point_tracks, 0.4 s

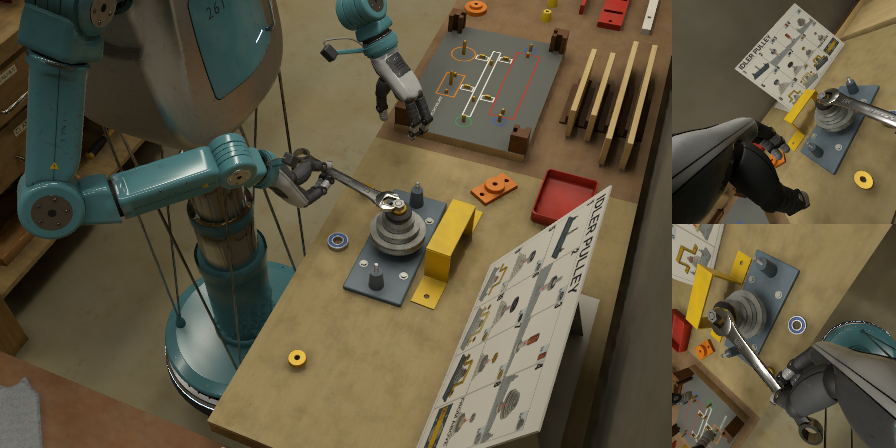R -16 -100 1334, 66 -47 59, 11 83 54, 0, tips 17 41 123, 23 56 125, 6 53 125. L 117 -187 1353, 4 66 75, -73 -49 48, 58, tips 15 -10 125, 24 -83 125, 6 -83 125. Base. Camera 1899, -4 -67 -74
0: (279.7, 197.4, 1.263)
1: (325.4, 163.5, 1.329)
2: (326.6, 173.0, 1.340)
3: (0.017, 0.041, 0.123)
4: (0.023, 0.056, 0.125)
5: (0.006, 0.053, 0.125)
10: (399.9, 69.0, 1.263)
11: (382.5, 113.3, 1.371)
12: (414.7, 131.2, 1.334)
13: (0.015, -0.010, 0.125)
14: (0.024, -0.083, 0.125)
15: (0.006, -0.083, 0.125)
base: (0.000, 0.000, 0.000)

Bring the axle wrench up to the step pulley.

0: (285.2, 198.8, 1.259)
1: (330.7, 164.7, 1.324)
2: (331.9, 174.3, 1.335)
3: (0.020, 0.087, 0.090)
4: (0.017, 0.025, 0.106)
5: (0.004, 0.028, 0.109)
10: (400.0, 69.1, 1.263)
11: (382.5, 113.4, 1.371)
12: (414.8, 131.3, 1.334)
14: (0.024, -0.084, 0.125)
15: (0.006, -0.082, 0.125)
